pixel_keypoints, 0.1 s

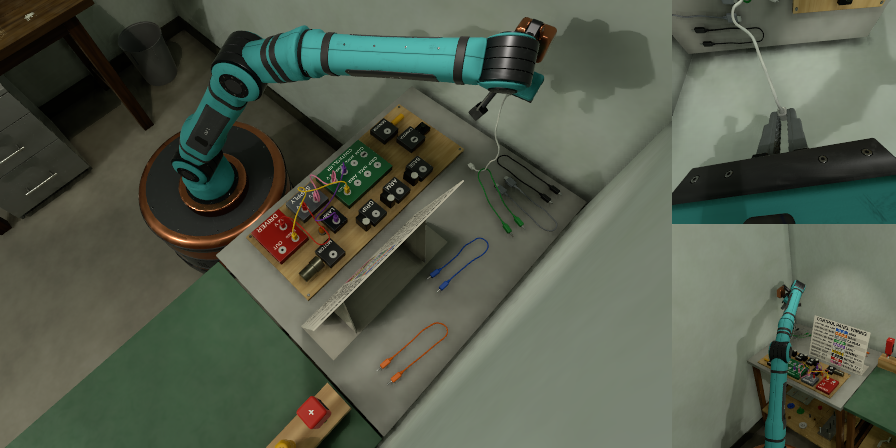R 379 -294 899, 41 -12 90, -81 -50 31, 11. Camera 1019, -7 -43 -90

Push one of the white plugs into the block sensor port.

R673261474678285480670279476
